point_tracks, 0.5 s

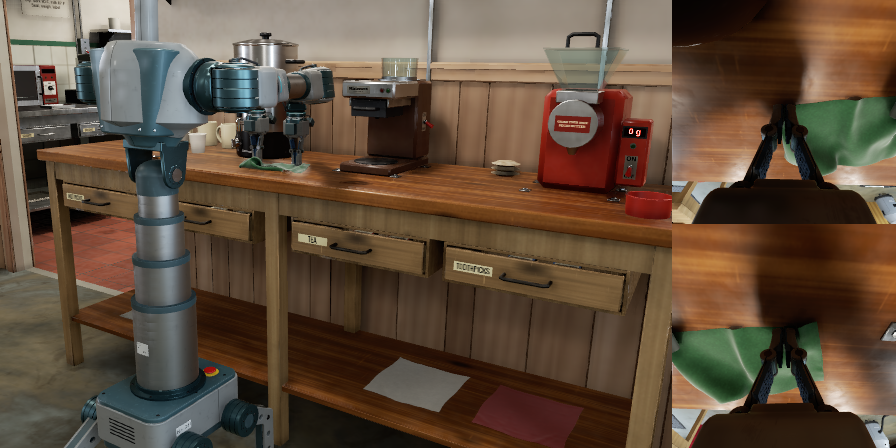R -129 -206 2032, 0 97 25, 91 11 -40, 2. L -267 -226 2095, -1 97 25, 86 14 -50, 2. Base. Camera 1226, 1 -97 -25
0: (295.3, 123.4, 2.001)
1: (292.8, 160.0, 2.036)
2: (298.7, 160.5, 2.027)
10: (255.4, 120.4, 2.065)
11: (258.7, 156.5, 2.089)
12: (253.6, 155.9, 2.100)
base: (0.000, 0.000, 0.000)

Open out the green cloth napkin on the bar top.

0: (294.9, 113.7, 1.985)
1: (292.5, 150.8, 2.019)
2: (298.0, 151.2, 2.011)
10: (255.5, 111.3, 2.051)
11: (258.7, 147.8, 2.076)
12: (253.8, 147.3, 2.086)
